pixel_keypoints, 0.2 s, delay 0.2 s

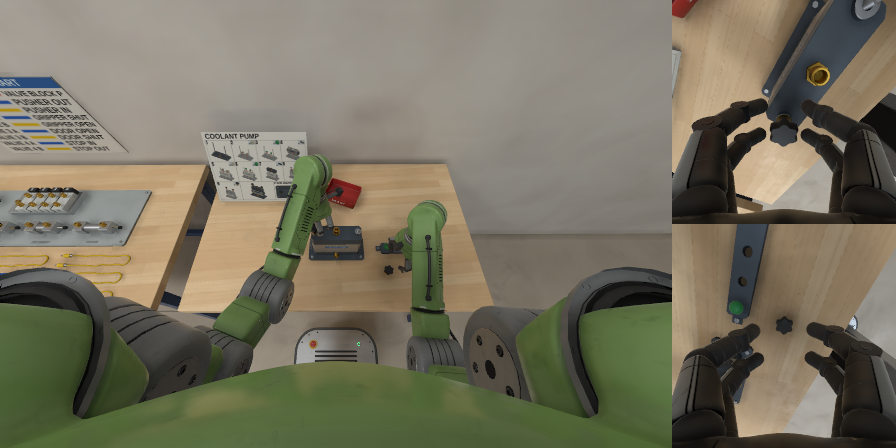R 220 111 756, 0 50 87, 35 81 -47, 48, tips 18 -32 146, 18 32 147, -18 32 147, -18 -32 147. L -58 -1 765, -1 50 86, 51 75 -43, 34, tips 18 25 146, 18 -25 146, -18 -28 146, -18 28 146. Base. Head 0 60. Camera 855, 0 -50 -87

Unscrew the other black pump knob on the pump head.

R574525500t500500500i500500500m500500500r500500500 L480468501487510497478488505t500507500i500493500m500496500r500504500 B500500500 E500500
